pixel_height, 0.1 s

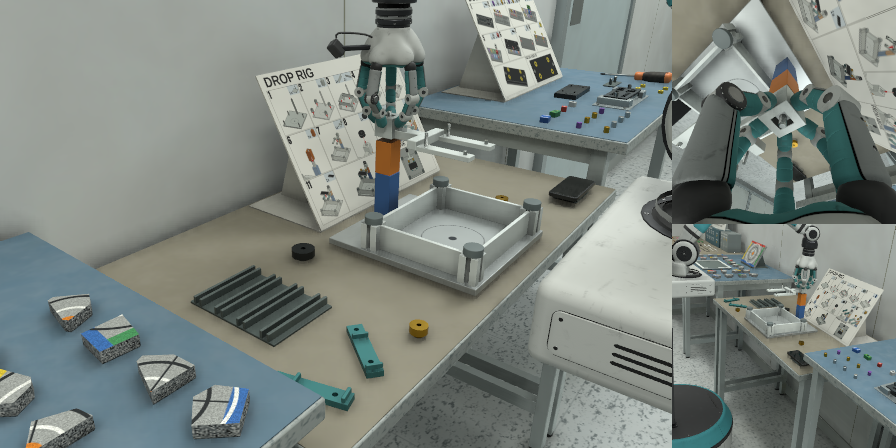R 94 264 1007, 1 100 -3, 63 2 78, 32, tips 0 -26 146, 23 -8 146, 12 19 145, -13 19 145, -22 -8 146. Base. Camera 471, 0 42 91, 100 0 0

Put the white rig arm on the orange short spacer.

R390119201500500500485t500527483i465506477m501474488r498476489l535507474 B500500500
